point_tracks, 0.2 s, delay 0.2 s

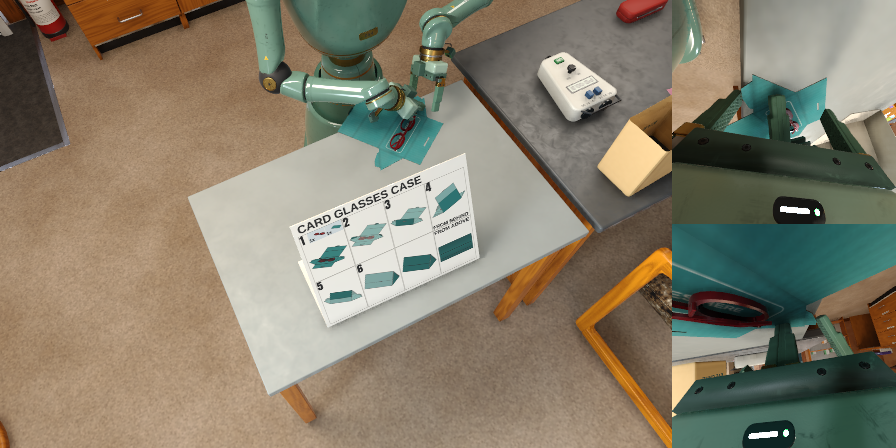R 250 -350 1519, 67 -2 74, -51 -74 44, 0. L 257 -362 1502, -8 86 50, 44 48 -76, 110. Base. Camera 1201, -6 -47 -88
0: (395.5, 98.7, 1.430)
1: (421.0, 107.3, 1.514)
2: (417.1, 103.0, 1.523)
10: (429.4, 58.1, 1.442)
11: (435.5, 106.7, 1.453)
12: (410.4, 93.5, 1.552)
base: (0.000, 0.000, 0.000)

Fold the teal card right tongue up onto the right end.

0: (395.5, 100.1, 1.435)
1: (420.6, 109.3, 1.521)
2: (416.3, 104.6, 1.531)
10: (430.4, 57.5, 1.437)
11: (436.7, 106.2, 1.447)
12: (411.4, 93.2, 1.546)
